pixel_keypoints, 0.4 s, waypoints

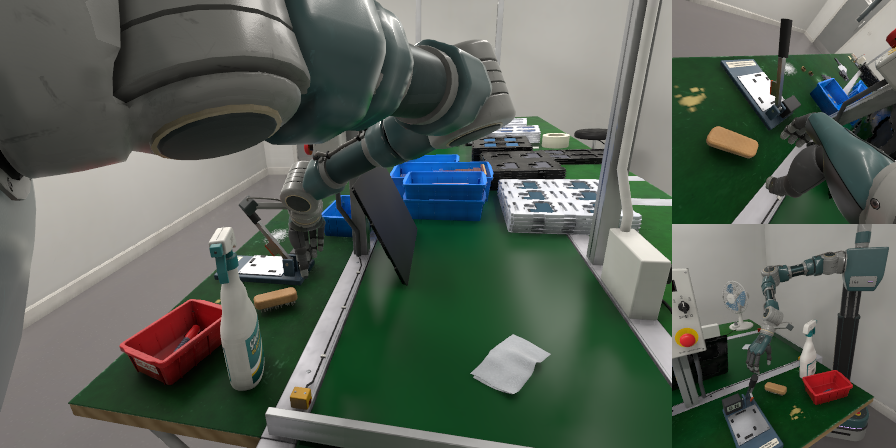R -71 85 856, 8 93 35, -14 -34 93, 63, tips 15 8 125, 21 86 125, 4 86 125, -13 87 121, -28 89 109. Camera 485, -7 -93 -36

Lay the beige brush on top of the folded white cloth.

R435505526447594525439567526t500500500i500499500m500500500l500499500
